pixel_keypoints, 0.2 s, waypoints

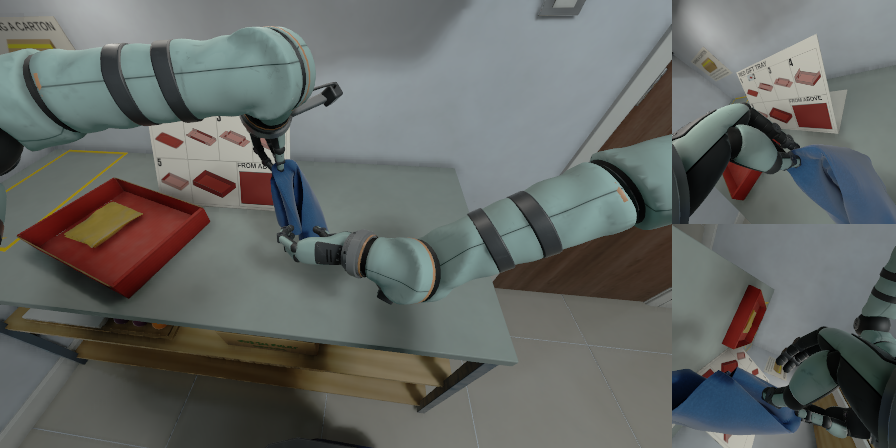R -54 15 440, -32 -37 87, -95 13 -29, 31, tips 12 18 104, 18 61 105, 3 61 106. L -105 -109 454, 10 59 80, 67 55 -49, 0, tips 12 -29 106, 19 -42 105, 2 -41 106. Base. Head 8 36. Camera 1315, -3 -68 -73

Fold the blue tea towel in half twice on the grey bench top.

R483571511482505503450518509t500500500i500501500m500499500 L416306499443410499437403499t503476491i497514493m503507496 B500500500
